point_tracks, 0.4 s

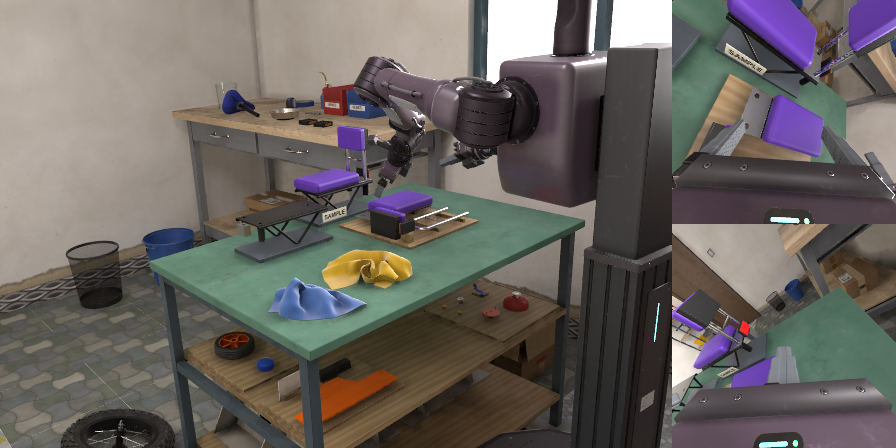R 356 -202 2074, -73 24 64, 68 29 67, 0. L 154 -132 1878, -17 44 88, 50 -73 46, 110. Base. Camera 630, -5 -95 -32
0: (474.8, 150.3, 1.997)
1: (441.3, 160.6, 2.067)
2: (444.7, 162.7, 2.080)
10: (396.8, 157.2, 1.773)
11: (396.5, 163.7, 1.908)
12: (376.4, 194.2, 1.848)
base: (0.000, 0.000, 0.000)

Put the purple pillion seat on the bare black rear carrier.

0: (463.3, 165.6, 1.998)
1: (429.1, 177.4, 2.056)
2: (431.7, 177.3, 2.073)
10: (396.4, 164.6, 1.814)
11: (409.3, 172.2, 1.939)
12: (376.6, 195.4, 1.908)
